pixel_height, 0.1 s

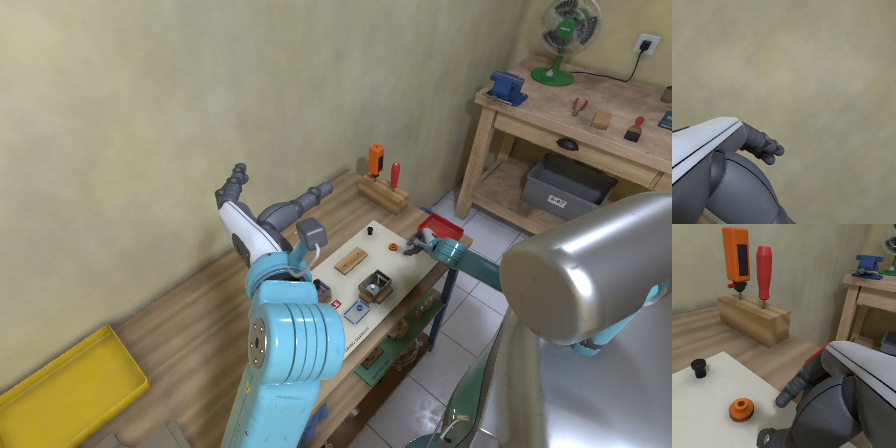R 209 964 816, -55 80 24, 39 -1 92, 15, tips 15 26 124, 15 68 125, 6 44 74. L -79 316 379, 33 8 94, 95 -2 -33, 96, tips 15 12 123, 21 -106 124, 4 -106 125. Base. Camera 1021, -2 72 69, 100 3 0

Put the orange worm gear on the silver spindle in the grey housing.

R405245056500500500501t500500500i500501500m500500500 L279181705 B500500500
